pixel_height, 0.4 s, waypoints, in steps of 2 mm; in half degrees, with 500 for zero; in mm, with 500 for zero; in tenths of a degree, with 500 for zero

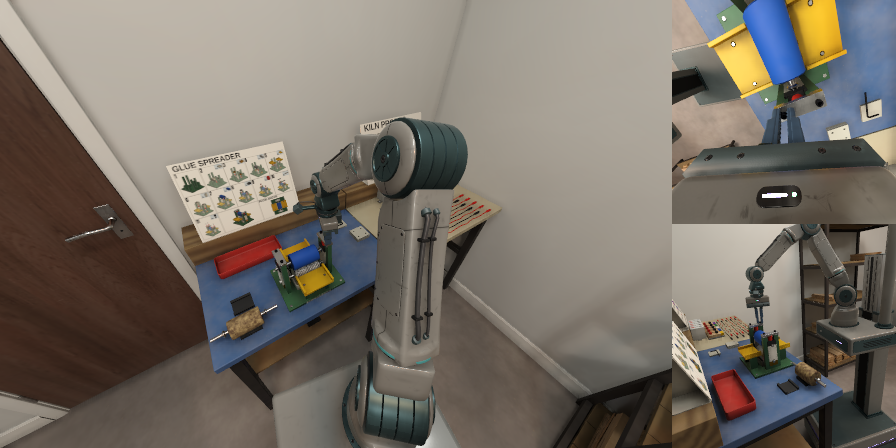R -29 551 544, 0 100 1, -23 -1 97, 9. Base. Camera 1543, 0 66 75, 100 0 0

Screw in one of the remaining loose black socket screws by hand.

R327238496500612500492 B500500500
